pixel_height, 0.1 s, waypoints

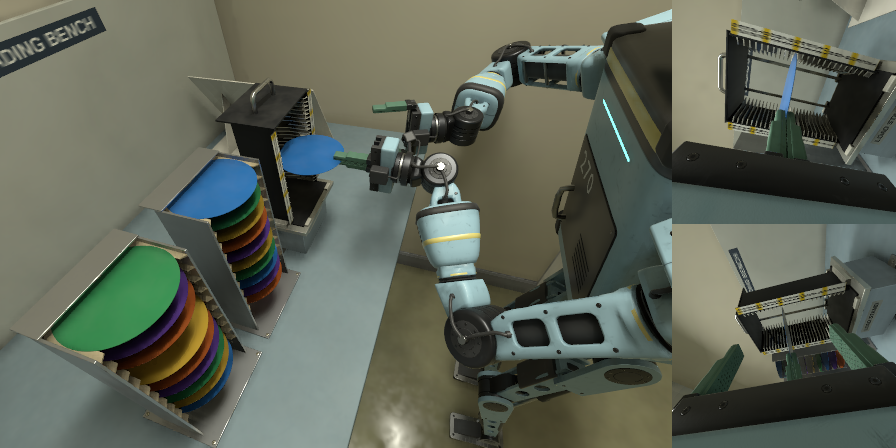R 77 434 695, -100 0 -6, 0 100 0, 110. L -11 431 597, -95 0 32, 0 100 0, 0. Base. Camera 694, -3 73 68, 100 4 0

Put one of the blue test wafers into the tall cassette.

R376132260 L331156262500501500500 B500500500
